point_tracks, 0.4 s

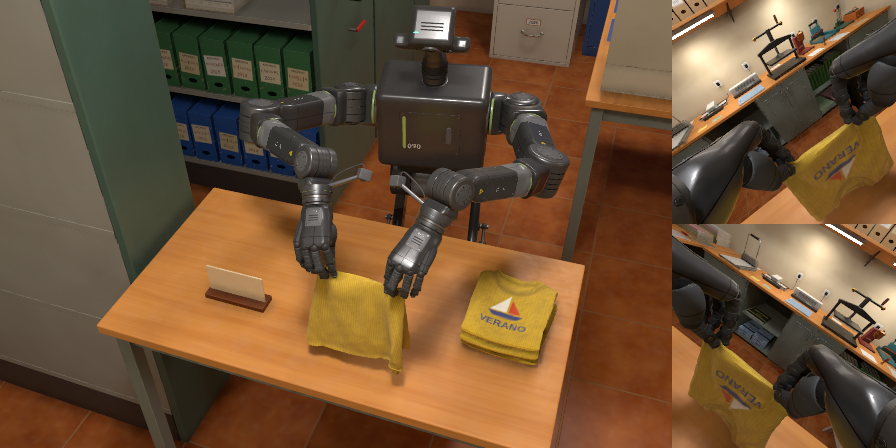R -11 96 1470, 19 86 47, -21 50 -84, 0, tips 15 39 123, 22 49 125, 5 51 126, -11 43 119, -28 49 109. L 113 124 1426, -19 78 60, 53 -43 73, 0, tips 18 -40 124, 23 -54 127, 6 -53 125, -13 -47 122, -27 -49 109. Base. Camera 1260, -5 -77 -64
0: (317.6, 219.1, 1.414)
1: (330.5, 267.7, 1.478)
2: (328.4, 273.1, 1.461)
3: (0.015, 0.039, 0.123)
4: (0.022, 0.049, 0.125)
5: (0.005, 0.051, 0.126)
6: (-0.011, 0.043, 0.119)
7: (-0.028, 0.049, 0.109)
10: (407.8, 239.3, 1.354)
11: (394.9, 283.5, 1.433)
12: (390.1, 288.5, 1.419)
13: (0.018, -0.040, 0.124)
14: (0.023, -0.054, 0.127)
15: (0.006, -0.053, 0.125)
16: (-0.013, -0.047, 0.122)
17: (-0.027, -0.049, 0.109)
base: (0.000, 0.000, 0.000)

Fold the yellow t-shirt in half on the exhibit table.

0: (316.2, 221.0, 1.414)
1: (329.2, 269.7, 1.478)
2: (327.1, 275.1, 1.461)
3: (0.021, 0.080, 0.098)
4: (0.018, 0.023, 0.111)
5: (0.005, 0.036, 0.118)
6: (-0.011, 0.042, 0.119)
10: (406.5, 241.3, 1.355)
11: (393.8, 285.9, 1.433)
12: (389.1, 290.9, 1.418)
13: (0.022, -0.084, 0.097)
14: (0.017, -0.023, 0.111)
15: (0.005, -0.041, 0.119)
16: (-0.012, -0.048, 0.122)
